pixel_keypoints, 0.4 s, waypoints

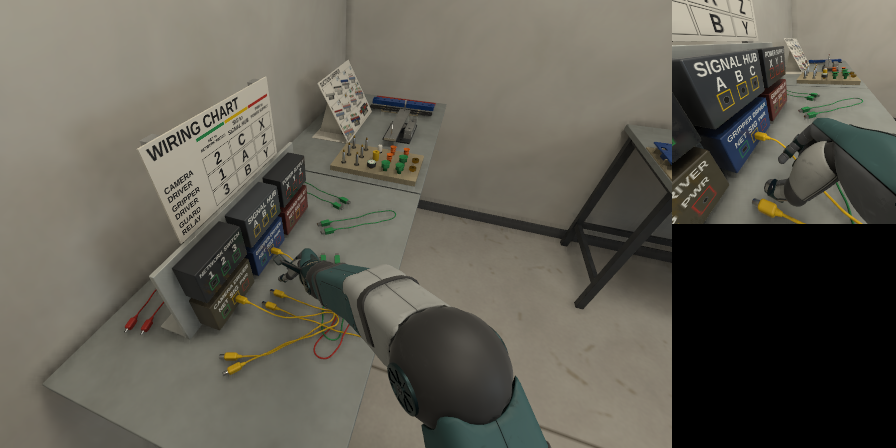R -128 125 817, -66 43 62, 35 -55 76, 16, tips 16 25 124, 15 68 126, 7 43 74. Base. Head 46 41. Camera 710, 0 -75 -66

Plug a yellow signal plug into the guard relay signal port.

R475574492444600498449587490t500500500i500500500m500500499 B500500500
